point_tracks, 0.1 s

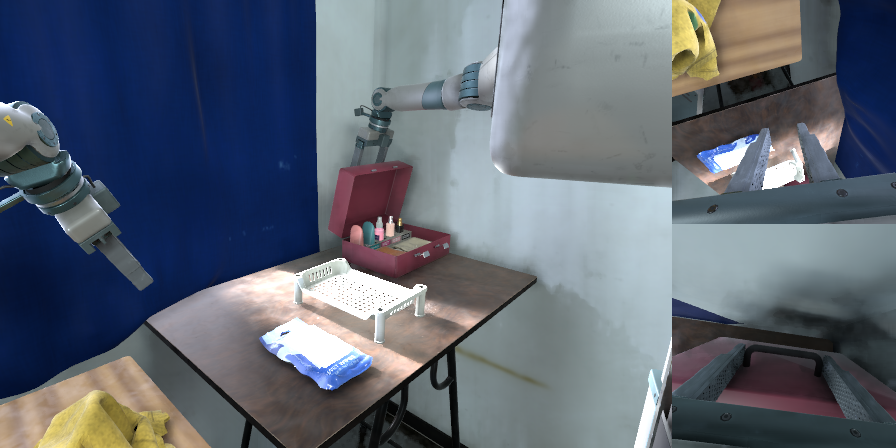R 95 -160 1360, -22 86 46, 70 -19 69, 109. L -320 77 644, 18 67 72, -69 -44 58, 39. Base. Camera 461, 1 -96 -27
0: (372.8, 141.6, 1.305)
1: (350.3, 177.6, 1.316)
2: (375.4, 173.5, 1.404)
10: (87.8, 220.5, 0.558)
11: (127.7, 262.1, 0.661)
12: (142.3, 280.8, 0.627)
base: (0.000, 0.000, 0.000)

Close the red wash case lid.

0: (376.3, 141.5, 1.295)
1: (353.8, 177.4, 1.310)
2: (378.1, 173.2, 1.395)
10: (87.9, 220.5, 0.558)
11: (127.8, 262.0, 0.661)
12: (142.4, 280.7, 0.627)
